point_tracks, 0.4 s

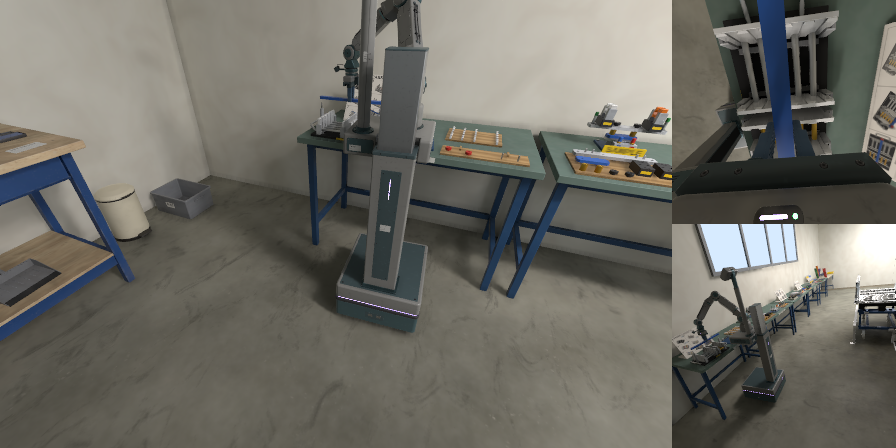R 81 -681 1653, 0 83 56, 42 -51 75, 24. Base. Camera 569, 0 -82 -57
0: (350.3, 74.1, 1.585)
1: (348.3, 99.1, 1.636)
2: (351.3, 97.5, 1.669)
base: (0.000, 0.000, 0.000)

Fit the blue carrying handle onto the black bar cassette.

0: (349.2, 75.8, 1.594)
1: (347.9, 100.3, 1.654)
2: (349.2, 99.5, 1.669)
